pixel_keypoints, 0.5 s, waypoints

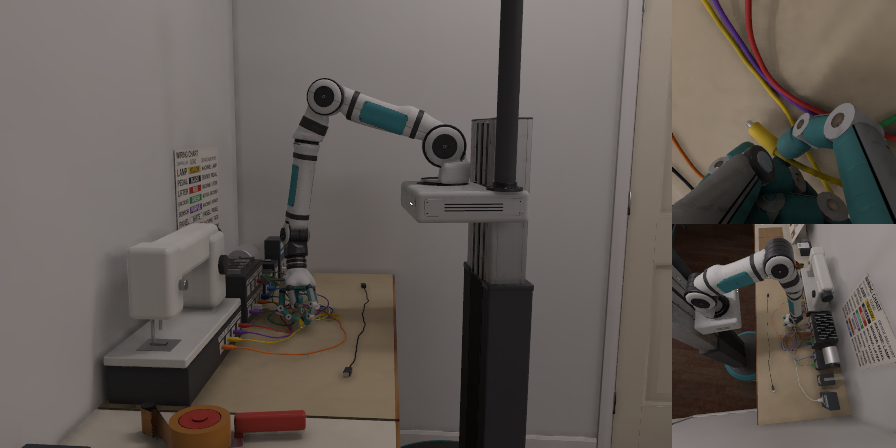R -103 275 1680, 7 97 -24, 44 18 88, 24, tips 0 25 111, 8 -4 134, -15 -18 78, -7 8 133, -27 -9 147. Base. Camera 561, 0 -99 -15

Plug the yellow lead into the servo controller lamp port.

R461575499461637503466637495t500503495i493505494m502501508r506495494l500500500
